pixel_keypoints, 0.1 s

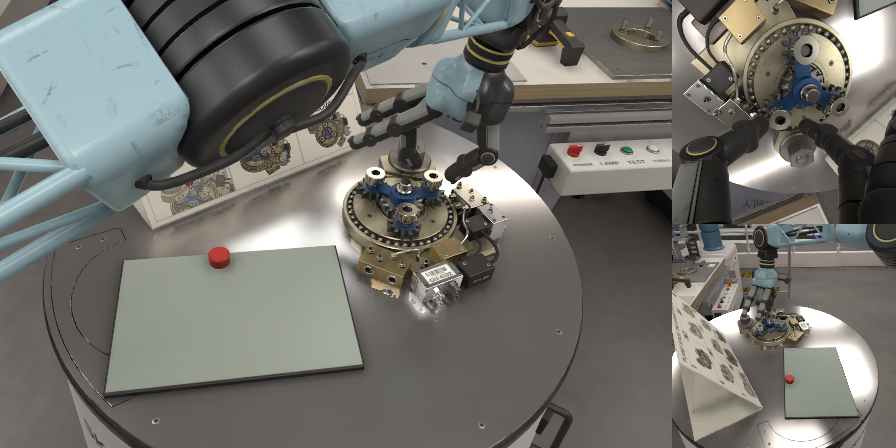R 151 -92 844, -23 68 70, -94 -33 2, 35, tips 0 -30 176, 30 123 158, 0 28 178, -30 125 157. Base. Camera 584, 7 -74 -67

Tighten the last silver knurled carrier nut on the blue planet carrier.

R626312517611417516581412499t500499500i500502498m500500500r500500500 B500500500
